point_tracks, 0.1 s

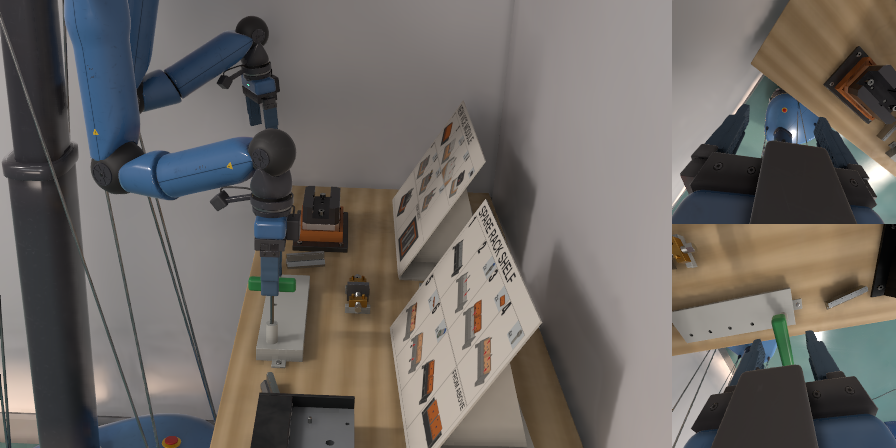R -107 92 1507, -3 92 40, -2 40 -92, 60. L -170 -230 2120, 8 89 45, 44 38 -81, 94. Base. Camera 1700, 4 -91 -40
0: (271.2, 211.7, 1.459)
1: (272.7, 267.1, 1.543)
2: (268.9, 288.8, 1.470)
10: (256.7, 76.3, 2.066)
11: (272.1, 132.3, 2.074)
12: (253.8, 118.4, 2.167)
base: (0.000, 0.000, 0.000)

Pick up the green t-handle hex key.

0: (271.3, 213.0, 1.460)
1: (272.9, 268.3, 1.545)
2: (269.1, 290.1, 1.472)
10: (256.6, 76.2, 2.066)
11: (272.1, 132.3, 2.074)
12: (253.7, 118.4, 2.167)
